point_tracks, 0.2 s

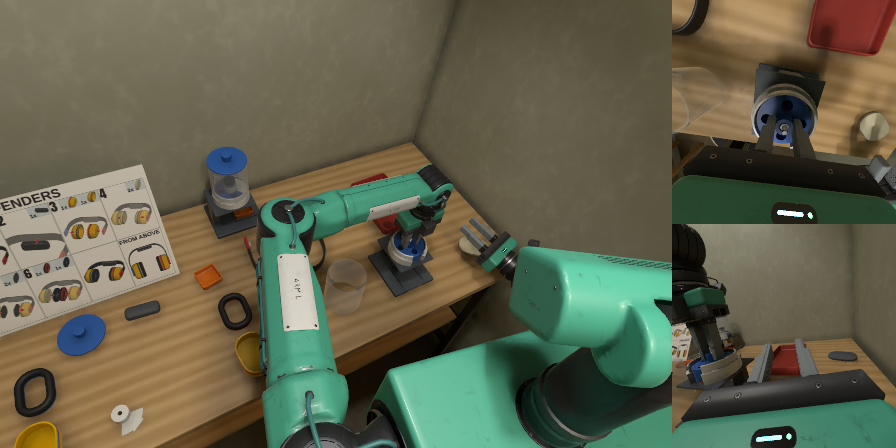R 361 5 1152, -66 -70 25, 71 -49 50, 33. L 193 44 1109, -10 63 77, 88 -31 37, 24. Base. Camera 995, 10 -63 -77
0: (502.6, 257.1, 1.121)
1: (463.1, 229.9, 1.138)
2: (474.1, 220.2, 1.165)
10: (421.0, 209.9, 1.016)
11: (416.1, 237.3, 1.117)
12: (402.3, 242.8, 1.100)
base: (0.000, 0.000, 0.000)

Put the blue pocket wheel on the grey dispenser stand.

0: (502.6, 257.2, 1.121)
1: (463.2, 229.9, 1.138)
2: (474.2, 220.2, 1.165)
10: (420.8, 210.1, 1.017)
11: (417.5, 236.8, 1.120)
12: (400.3, 243.7, 1.099)
